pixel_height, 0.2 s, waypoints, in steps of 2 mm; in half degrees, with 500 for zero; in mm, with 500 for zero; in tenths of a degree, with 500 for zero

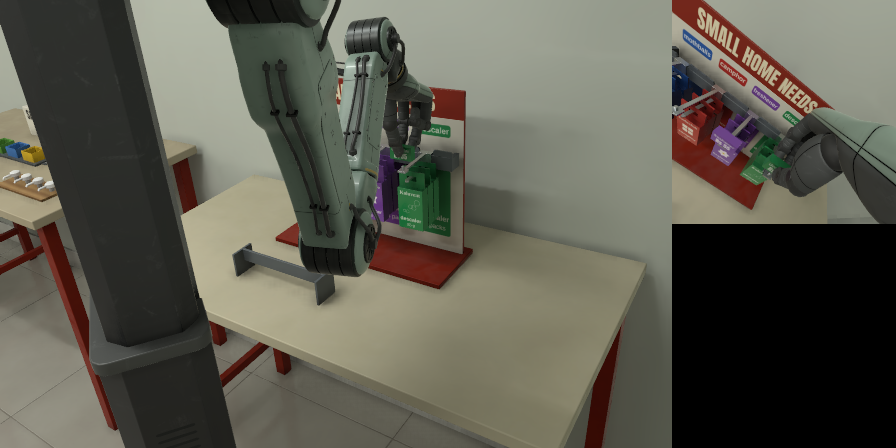R 92 448 1140, 0 100 0, 56 0 83, 8, tips 19 41 148, 30 68 150, 7 68 150, -13 52 67. Base. Camera 1522, -4 47 88, 100 9 0

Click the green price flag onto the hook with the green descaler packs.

R403148533500500500492t502521493i498489496m500489495r500500500 B500500500
